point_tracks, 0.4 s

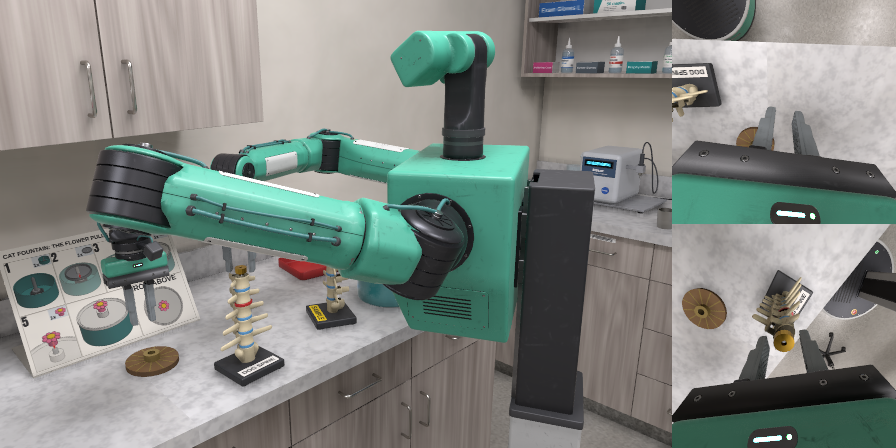R -207 91 1240, 3 96 28, 100 -1 -9, 39. L -370 176 1095, 7 97 21, -84 17 -52, 22. Base. Camera 679, -3 -96 -28
0: (235.2, 211.3, 1.206)
1: (226.2, 264.8, 1.243)
2: (253.0, 264.8, 1.237)
10: (132.5, 254.7, 1.069)
11: (130.4, 318.1, 1.084)
12: (152.7, 312.4, 1.106)
base: (0.000, 0.000, 0.000)

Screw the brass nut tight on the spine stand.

0: (235.2, 211.9, 1.205)
1: (227.0, 265.3, 1.242)
2: (252.1, 265.4, 1.237)
10: (132.5, 254.7, 1.070)
11: (130.5, 318.0, 1.084)
12: (152.8, 312.3, 1.106)
